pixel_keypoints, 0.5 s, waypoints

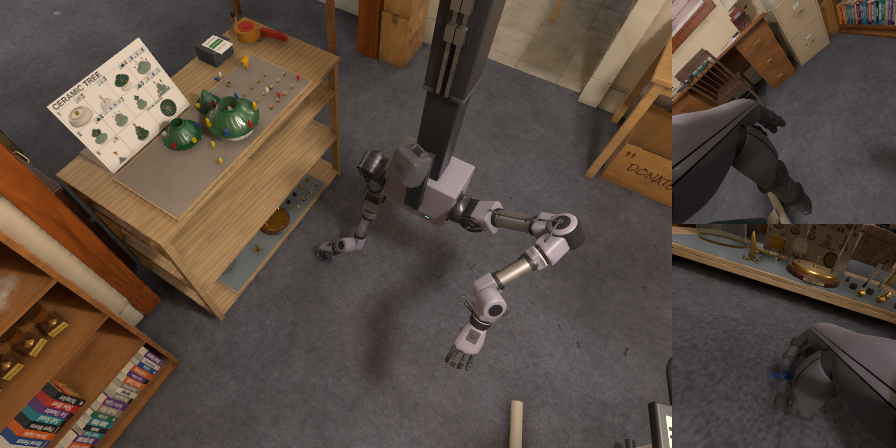R -72 194 2391, -19 71 68, -75 -55 37, 2, tips 16 32 108, 22 56 109, 5 44 68, -12 41 61, -27 38 55. L 409 411 1480, 2 51 86, 55 -73 41, 96, tips 15 12 123, 26 -105 124, 5 -106 125, -16 -106 122, -40 -102 103. Base. Camera 2172, -2 -51 -86

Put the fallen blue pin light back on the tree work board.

R490527497486550498485549496t501503499i500498499m500500500r500500500l500500499 L628665500 B500500500
